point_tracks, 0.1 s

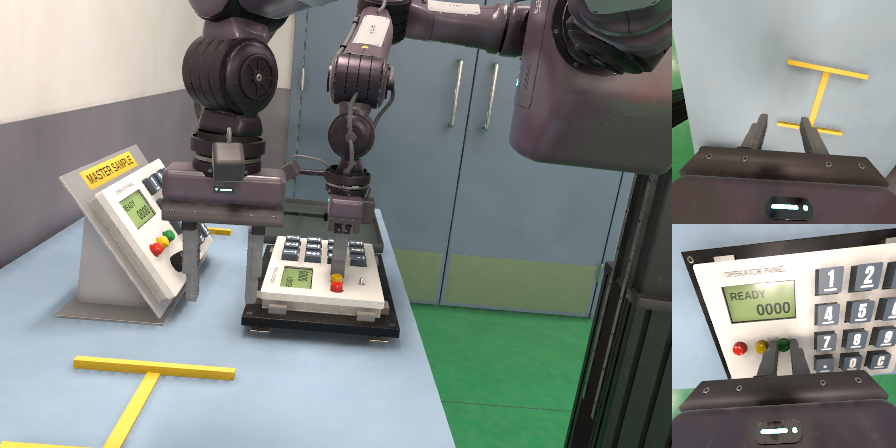R 3 67 896, -10 96 28, 0 -28 96, 16. L -114 64 573, -9 96 27, -99 -6 -12, 46. Base. Camera 378, 9 -96 -27
0: (344.9, 191.2, 0.863)
1: (337.0, 269.9, 0.879)
2: (336.8, 261.8, 0.914)
10: (225.9, 169.0, 0.540)
11: (187.2, 285.5, 0.569)
12: (254.6, 288.7, 0.577)
base: (0.000, 0.000, 0.000)

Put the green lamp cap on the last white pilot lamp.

0: (344.6, 191.8, 0.863)
1: (336.9, 272.2, 0.871)
2: (336.7, 260.7, 0.921)
10: (225.7, 169.2, 0.540)
11: (187.1, 285.6, 0.569)
12: (254.4, 288.8, 0.577)
